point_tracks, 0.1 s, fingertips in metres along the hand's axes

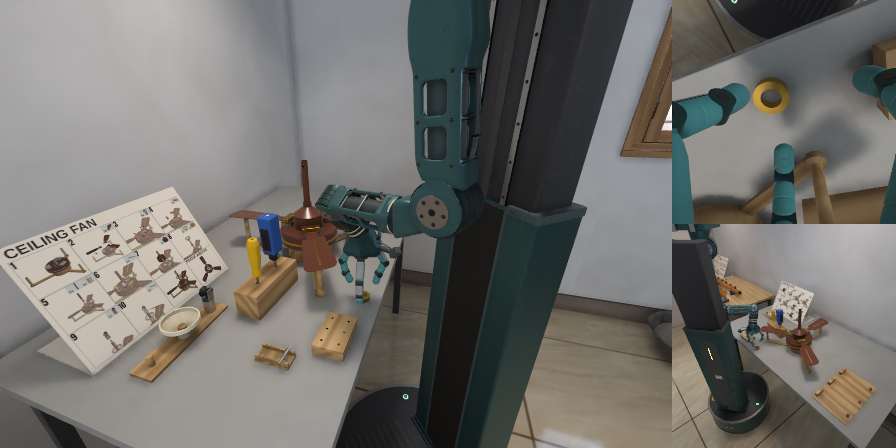R 68 152 794, 3 91 41, -94 17 -31, 78, tips 0 -39 152, 56 33 152, -33 19 152. Base. Camera 1249, -3 -91 -41
0: (361.4, 240.6, 0.745)
1: (378.1, 277.5, 0.809)
2: (343.6, 286.2, 0.779)
3 thumb: (0.000, -0.039, 0.152)
4 index: (0.056, 0.033, 0.152)
5 middle: (-0.033, 0.019, 0.152)
base: (0.000, 0.000, 0.000)

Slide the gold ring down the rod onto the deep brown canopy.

0: (362.2, 250.4, 0.757)
1: (378.6, 286.1, 0.821)
2: (344.4, 294.8, 0.791)
